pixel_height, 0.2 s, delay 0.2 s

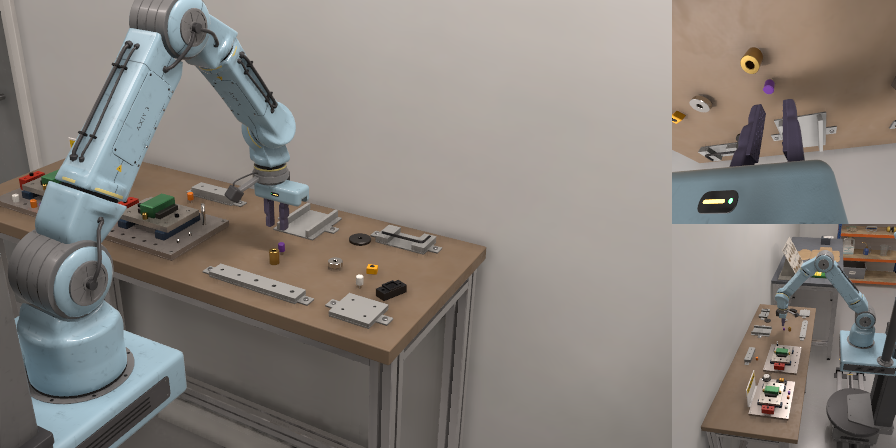R -128 672 1412, 0 100 -1, -85 0 53, 22. Base. Camera 743, 0 43 90, 100 0 0

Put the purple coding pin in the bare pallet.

R277230049501497500500 B500500500
